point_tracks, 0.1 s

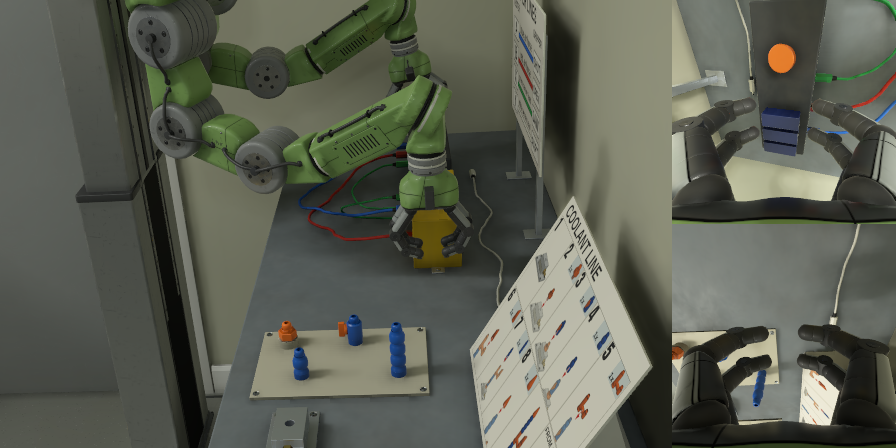R 158 47 1430, 10 89 44, 99 -7 -10, 28, tips 18 -22 131, 18 22 131, -18 22 131, -18 -22 131. L 191 -242 1950, 27 87 41, -96 22 17, 58, tips 19 37 137, 18 -37 137, -18 -37 138, -18 37 138. Base. Camera 1649, -8 -90 -43
0: (427.6, 185.0, 1.378)
1: (416.9, 252.7, 1.433)
2: (446.6, 250.9, 1.428)
3: (0.018, -0.022, 0.131)
4: (0.018, 0.022, 0.131)
5: (-0.018, 0.022, 0.131)
6: (-0.018, -0.022, 0.131)
10: (408.0, 63.7, 1.900)
11: (403.8, 118.7, 1.956)
12: (437.8, 110.3, 1.943)
13: (0.019, 0.037, 0.137)
14: (0.018, -0.037, 0.137)
15: (-0.018, -0.037, 0.138)
16: (-0.018, 0.037, 0.138)
base: (0.000, 0.000, 0.000)

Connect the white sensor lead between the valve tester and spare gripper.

0: (425.7, 182.8, 1.380)
1: (415.2, 250.6, 1.435)
2: (444.8, 248.7, 1.430)
10: (406.6, 62.9, 1.904)
11: (402.5, 117.9, 1.959)
12: (436.5, 109.5, 1.946)
13: (0.019, 0.037, 0.138)
15: (-0.018, -0.036, 0.138)
base: (0.016, -0.013, 0.000)
